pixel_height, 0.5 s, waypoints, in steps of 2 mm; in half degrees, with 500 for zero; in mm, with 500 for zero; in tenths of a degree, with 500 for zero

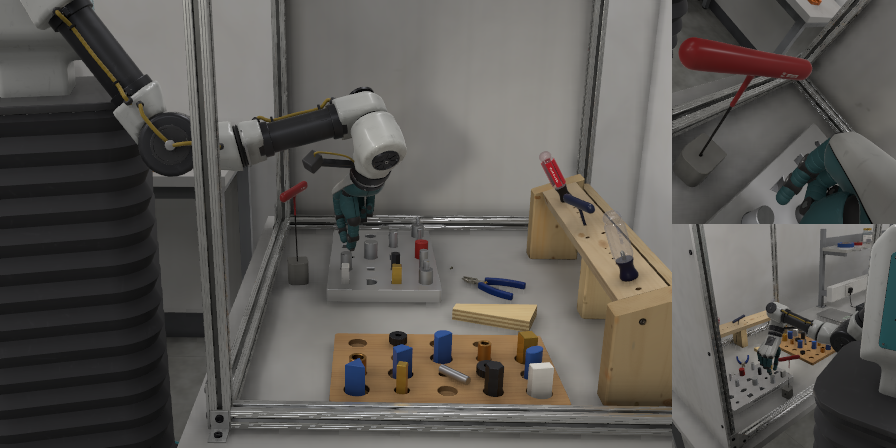R 17 455 1272, -1 100 3, -29 -3 96, 10, tips 15 29 124, 15 66 125, 6 43 74, -9 41 66, -21 39 59. Base. Camera 1315, 0 32 95, 100 1 0

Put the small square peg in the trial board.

R351240437500532501502t500498501i499500500m500500500r500500500l500501499 B500500500
